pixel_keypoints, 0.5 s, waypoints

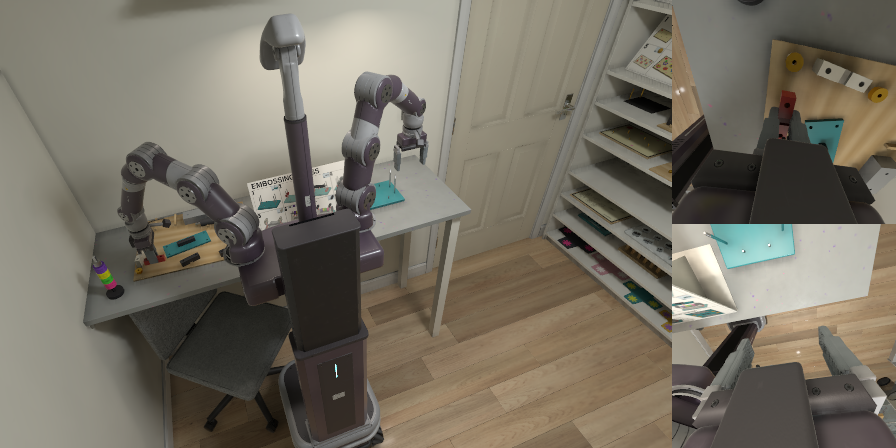R 274 -224 1509, 5 76 65, 94 -26 22, 94. L -670 125 1496, 4 76 65, -28 -62 73, 17. Base. Camera 1094, -5 -76 -65

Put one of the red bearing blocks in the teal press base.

R574365500558414500586403500 L320484462332520459329526468 B500500500
